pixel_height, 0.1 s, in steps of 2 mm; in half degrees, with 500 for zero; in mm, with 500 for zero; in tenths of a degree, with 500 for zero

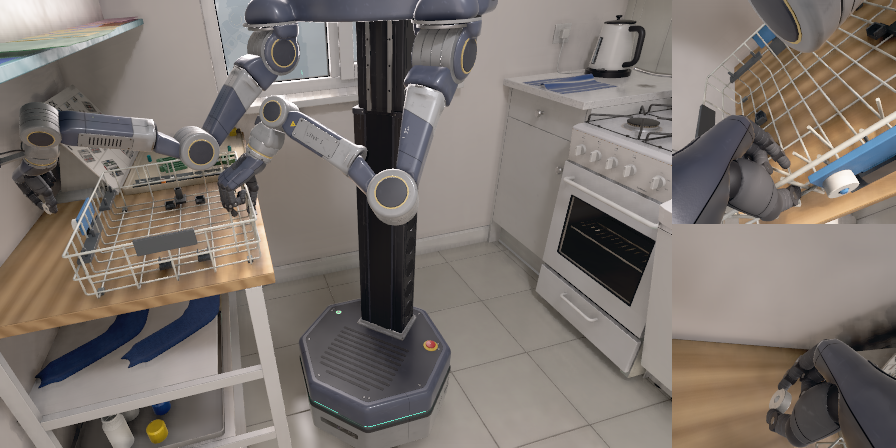R -694 401 846, 0 99 13, -91 -5 41, 12, tips 15 28 124, 15 65 125, 7 45 63, -10 43 56, -22 42 51. L -242 431 836, 0 100 0, 95 0 33, 10, tips 15 -29 125, 15 -64 125, 6 -43 75, -10 -40 66, -21 -39 59. Base. Camera 1328, -3 50 87, 100 6 0

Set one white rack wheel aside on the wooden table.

R042206464499483498488t501512497i502489497m500499501r500500500l500500500 L241209449500500500499t500500500i500500500m500499501r500500500l500500500 B500500500
